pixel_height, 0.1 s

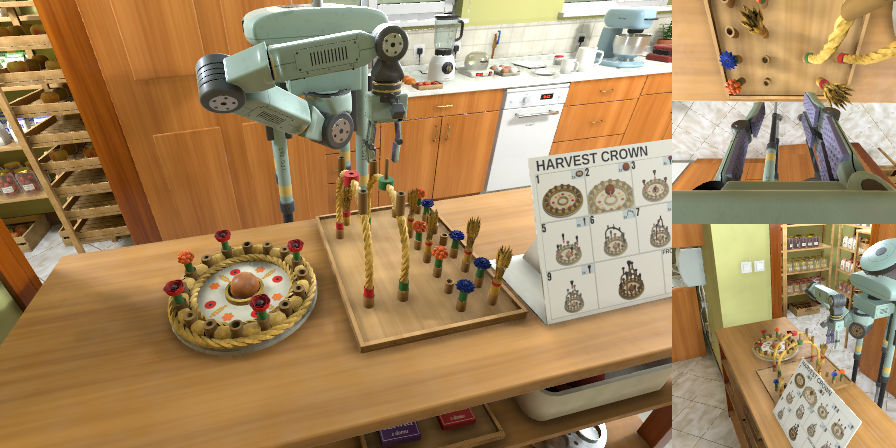R 102 336 822, -1 100 0, -97 -1 -23, 49. Base. Camera 522, -2 54 84, 100 4 0

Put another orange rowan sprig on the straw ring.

R401158172500500499500 B500500500
